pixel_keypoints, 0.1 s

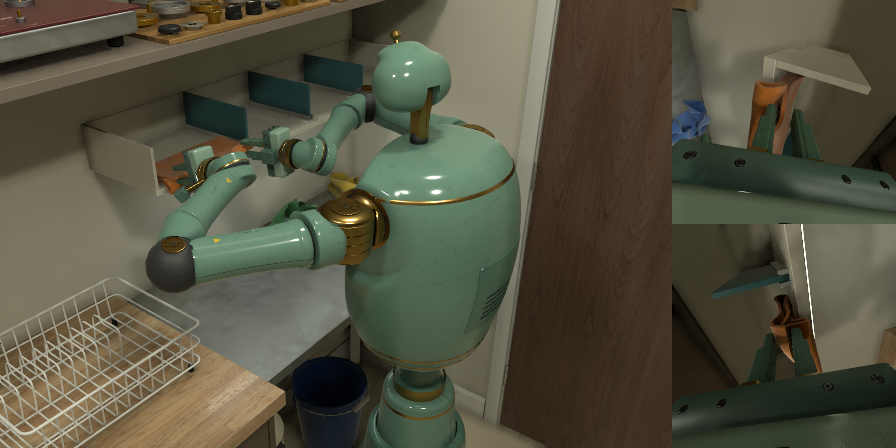R -215 -184 1624, -84 -16 53, 10 90 42, 19. L -343 -110 1487, -67 -5 74, -23 -94 -26, 19. Base. Camera 1919, -1 -88 -48

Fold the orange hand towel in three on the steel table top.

R451394500411377501412396499 L374425500344415501348436500 B500500500
